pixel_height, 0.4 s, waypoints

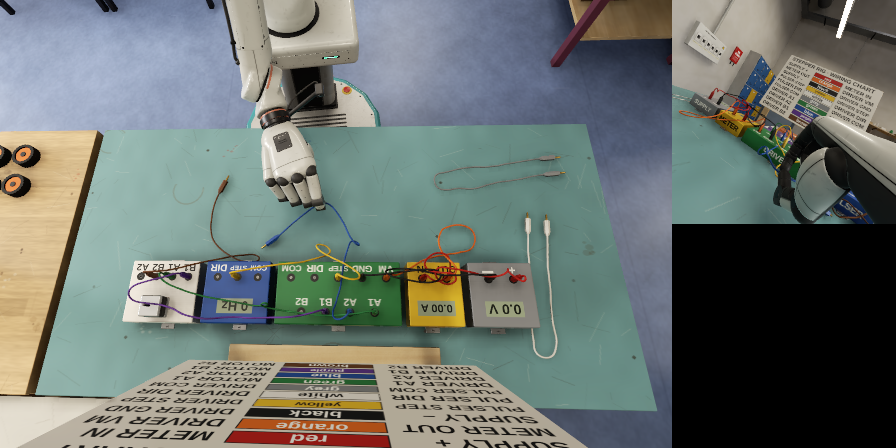R -69 723 287, 29 81 -52, 19 -58 -79, 0, tips 24 58 155, 26 75 157, 10 64 89, -14 61 80, -31 60 72. Base. Camera 774, -4 95 32, 100 5 0

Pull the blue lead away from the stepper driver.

R361188040529464527501t501505497i501494496m500499500r499500500l501500500 B500500500
